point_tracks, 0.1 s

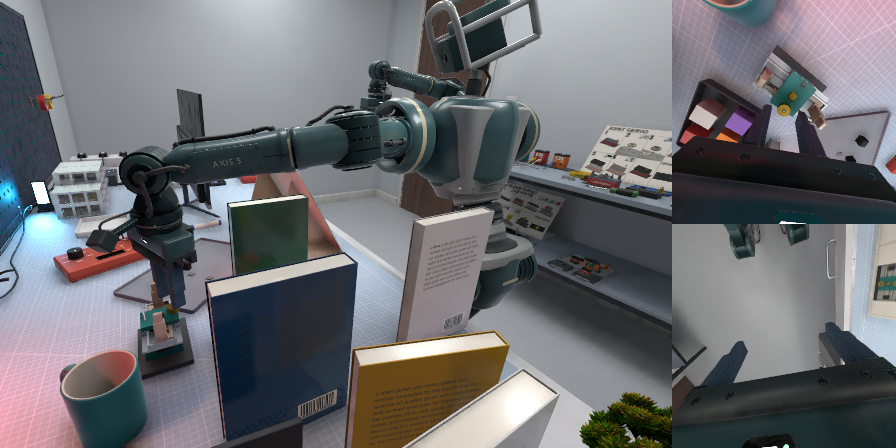R 139 -331 1211, -5 93 38, -86 15 -48, 110. L -273 117 548, -5 92 38, -79 -27 55, 35. Base. Camera 432, 5 -93 -38
0: (376.1, 97.3, 1.166)
1: (387.1, 132.0, 1.242)
2: (358.2, 132.7, 1.180)
10: (158.6, 226.9, 0.502)
11: (161.4, 287.5, 0.563)
12: (178.6, 300.1, 0.533)
base: (0.000, 0.000, 0.000)

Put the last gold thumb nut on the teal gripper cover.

0: (376.1, 97.3, 1.166)
1: (387.1, 132.1, 1.242)
2: (358.3, 132.8, 1.180)
10: (159.1, 198.3, 0.503)
11: (159.3, 262.8, 0.560)
12: (181.4, 272.0, 0.537)
